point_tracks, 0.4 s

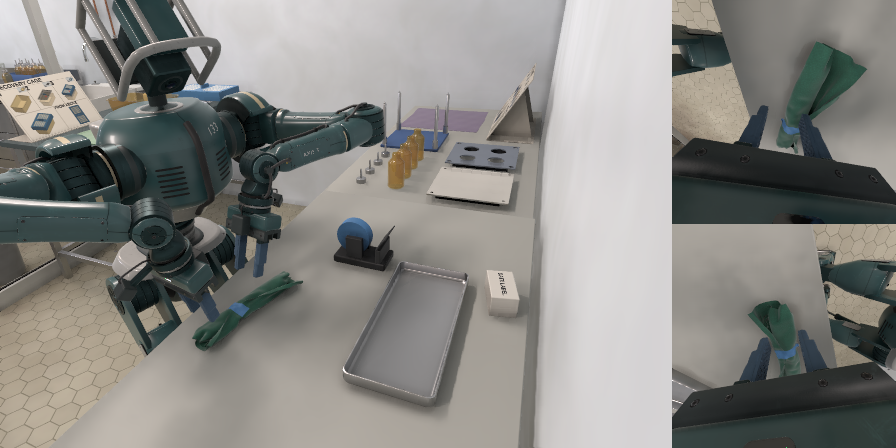R -240 154 781, 17 74 65, -83 -25 49, 40. L -180 89 895, -14 96 23, 81 25 -54, 44. Base. Camera 1440, -5 -88 -48
0: (175.0, 262.7, 0.703)
1: (213.4, 313.9, 0.766)
2: (190.9, 302.6, 0.796)
10: (253.7, 209.6, 0.867)
11: (259.1, 270.7, 0.877)
12: (237.5, 261.3, 0.912)
base: (0.000, 0.000, 0.000)

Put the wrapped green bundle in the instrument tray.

0: (171.6, 265.5, 0.693)
1: (211.1, 319.4, 0.752)
2: (185.0, 305.2, 0.787)
10: (266.4, 205.1, 0.872)
11: (276.3, 265.9, 0.886)
12: (250.5, 255.0, 0.928)
